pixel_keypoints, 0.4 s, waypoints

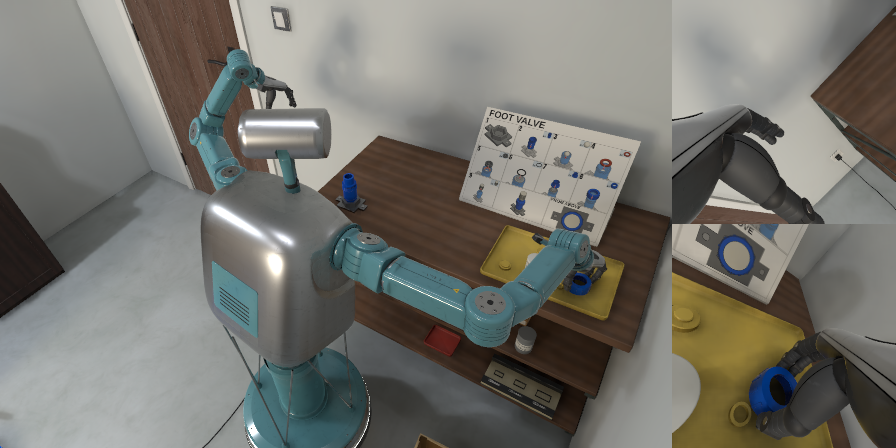R 629 149 1198, 10 73 67, 92 -32 21, 53, tips 15 12 124, 24 81 126, 6 81 126. L -184 -374 1537, 10 74 67, -66 55 -51, 96, tips 15 12 123, 21 -106 124, 4 -106 125. Base. Camera 999, -10 -74 -67

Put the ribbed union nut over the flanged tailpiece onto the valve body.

R753535499732589500750578497t501520497i499491499m500492498
